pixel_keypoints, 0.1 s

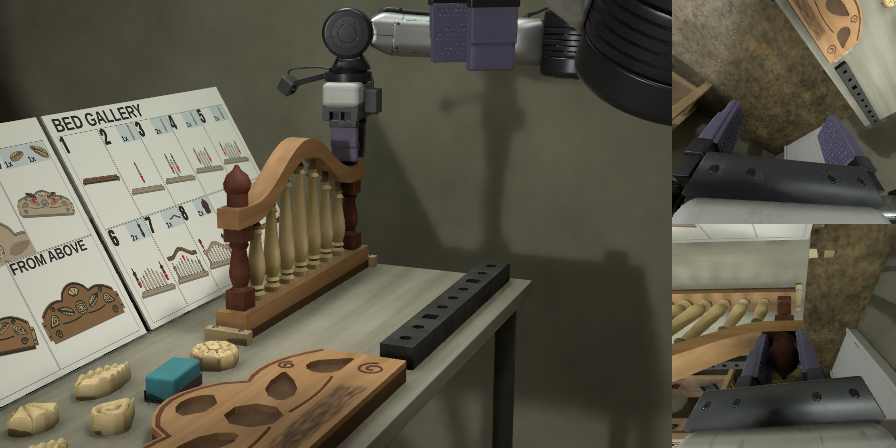R 18 -109 1551, 1 97 22, 26 -22 94, 31. L 115 -148 898, 1 98 22, -19 -22 96, 94. Base. Camera 419, -1 -98 -22

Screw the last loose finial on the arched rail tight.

R511268501501393505521387495 L635090500 B500500500
